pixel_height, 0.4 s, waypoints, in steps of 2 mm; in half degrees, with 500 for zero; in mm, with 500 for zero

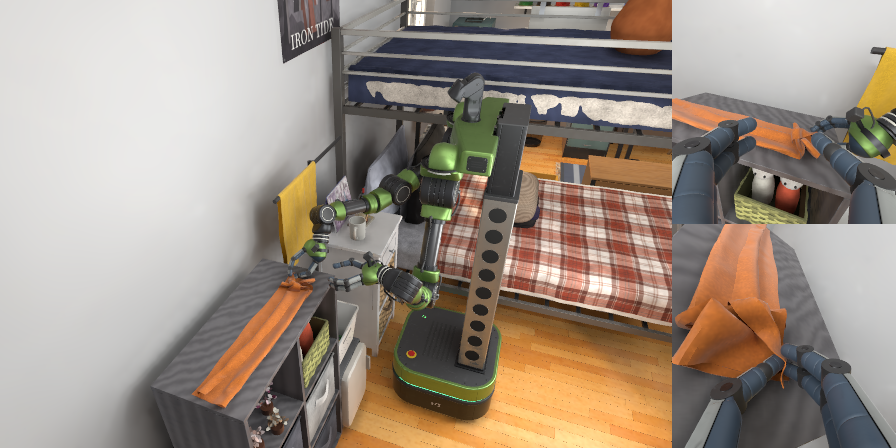R -185 1022 1271, -70 48 -52, -69 -62 37, 0, tips 0 -8 147, 12 5 148, -12 4 148. L -31 920 1139, -98 13 16, 15 -3 99, 59, tips 0 39 146, 12 -38 147, -12 -38 147. Camera 1985, -2 54 84, 100 3 0

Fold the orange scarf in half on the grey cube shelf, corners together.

R293274481t500532479i500472484m500472484 L335273532500500500501t500501500i500500500m500499500
